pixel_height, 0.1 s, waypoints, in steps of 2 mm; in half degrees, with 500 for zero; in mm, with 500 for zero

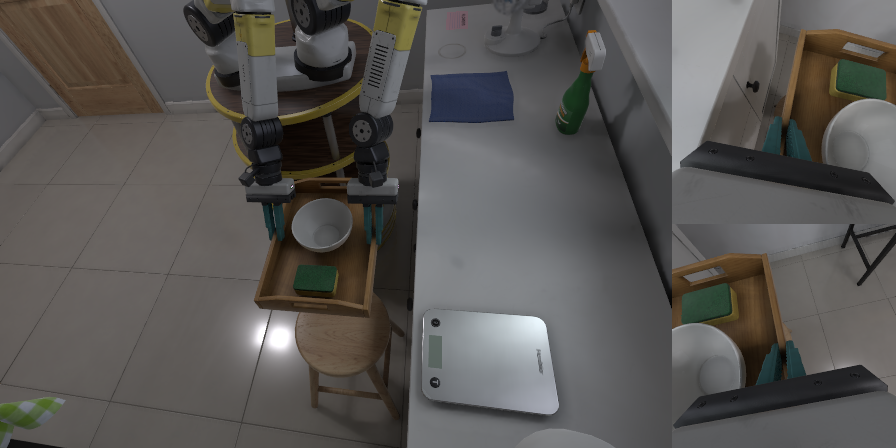R -285 761 556, -8 87 -49, -99 -1 16, 11. L -39 762 517, -8 87 -49, -99 -1 16, 11. Camera 1544, -14 79 59, 99 17 0

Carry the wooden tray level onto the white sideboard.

R285213422500500499489 L388215421500500499489
